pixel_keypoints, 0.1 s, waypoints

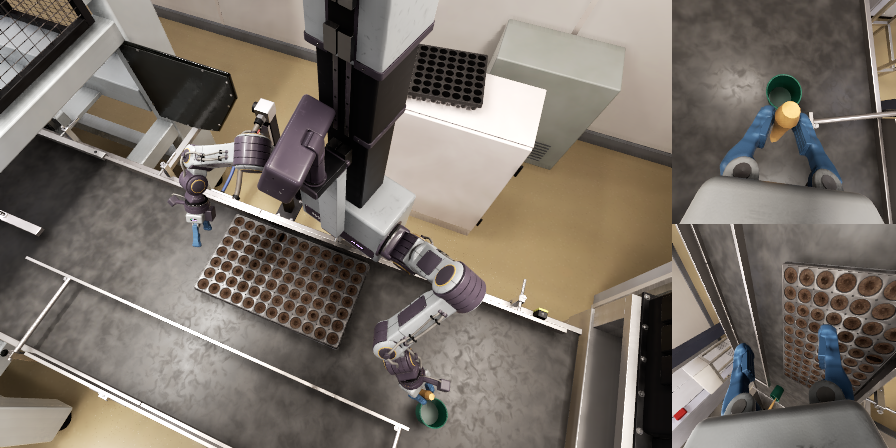R -401 32 1145, -6 83 55, 8 -55 83, 72. L 232 441 995, 47 69 55, -64 70 -33, 19. Base. Camera 1266, 0 -44 -90

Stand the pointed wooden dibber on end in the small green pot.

R361463500361528500372502500 L584736495602779483607769477 B500500500
